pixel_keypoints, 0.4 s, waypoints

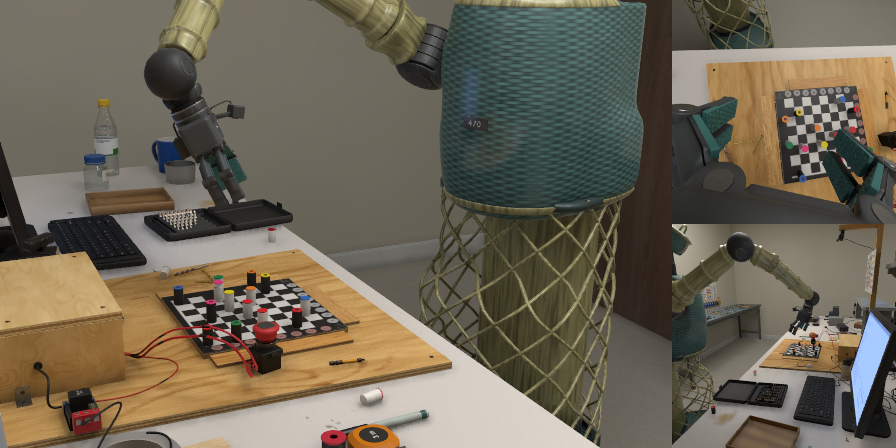R -181 -54 1496, 42 86 30, 7 30 -95, 112. Camera 562, 1 -96 -29

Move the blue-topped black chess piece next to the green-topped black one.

R349384497392459491377489490
